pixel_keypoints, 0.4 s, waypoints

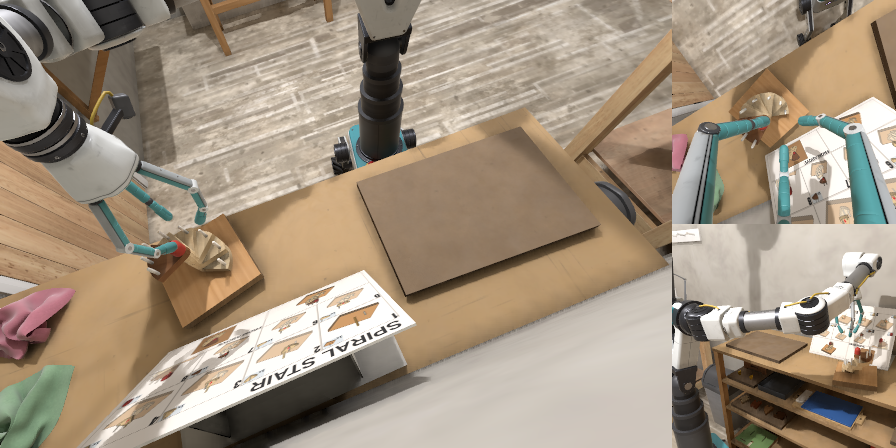R -250 4 481, 10 42 90, 77 54 -34, 50, tips 0 -31 200, 27 16 200, -27 16 200. Base. Camera 621, -10 -43 -90

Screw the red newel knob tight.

done
